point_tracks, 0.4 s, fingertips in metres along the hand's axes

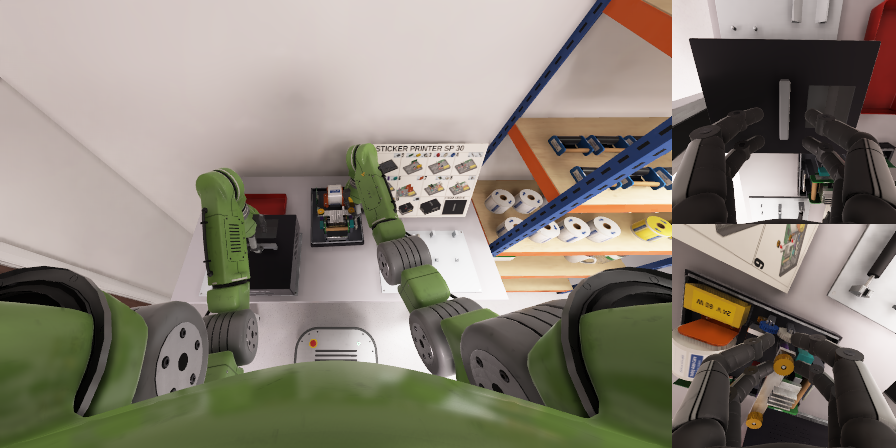R 74 -59 853, 0 50 87, 47 77 -44, 17, tips 18 -17 145, 18 15 144, -18 18 145, -18 -19 145. L -253 47 710, 0 50 87, 0 -87 50, 46, tips 18 31 147, 18 -31 146, -18 -31 147, -18 31 146. Base. Head 0 60. Camera 821, 0 -50 -87
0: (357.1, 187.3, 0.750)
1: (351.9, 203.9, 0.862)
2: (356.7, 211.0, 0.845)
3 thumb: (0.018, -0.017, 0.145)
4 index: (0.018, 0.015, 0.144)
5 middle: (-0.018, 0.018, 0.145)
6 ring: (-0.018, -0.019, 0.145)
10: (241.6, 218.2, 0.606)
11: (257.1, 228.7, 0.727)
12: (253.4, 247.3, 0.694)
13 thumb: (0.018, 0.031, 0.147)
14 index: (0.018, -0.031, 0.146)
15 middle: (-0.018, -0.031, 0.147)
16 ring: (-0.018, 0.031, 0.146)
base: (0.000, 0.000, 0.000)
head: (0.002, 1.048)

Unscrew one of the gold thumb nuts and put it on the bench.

0: (358.0, 188.2, 0.746)
1: (353.7, 203.0, 0.863)
2: (356.7, 213.6, 0.838)
3 thumb: (0.018, -0.023, 0.147)
4 index: (0.018, 0.023, 0.146)
5 middle: (-0.018, 0.023, 0.147)
6 ring: (-0.018, -0.023, 0.147)
10: (241.7, 218.1, 0.606)
11: (257.2, 228.5, 0.727)
12: (253.5, 247.4, 0.694)
14 index: (0.018, -0.032, 0.146)
15 middle: (-0.018, -0.032, 0.146)
